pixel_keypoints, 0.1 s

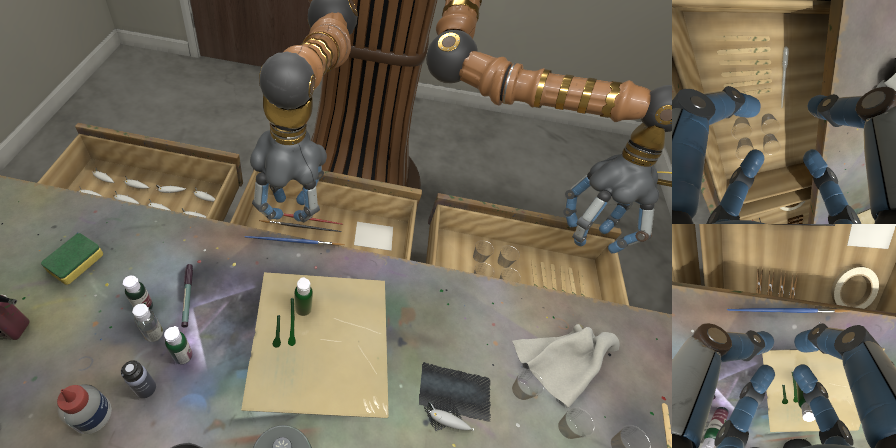R -91 -39 901, -7 62 78, 66 62 -43, 37, tips 0 -29 179, 29 0 179, 0 28 179, -29 0 179. L 555 18 980, -12 79 60, 55 56 -62, 75, tips 0 47 179, 47 0 178, 0 -47 179, -47 0 179. Camera 985, 6 -61 -79

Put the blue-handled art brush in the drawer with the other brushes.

R463408492454461493472487493t500500500i500500500m500500500r500500500 L783441500775529502737494498t500500500i500500500m500500500r500500500
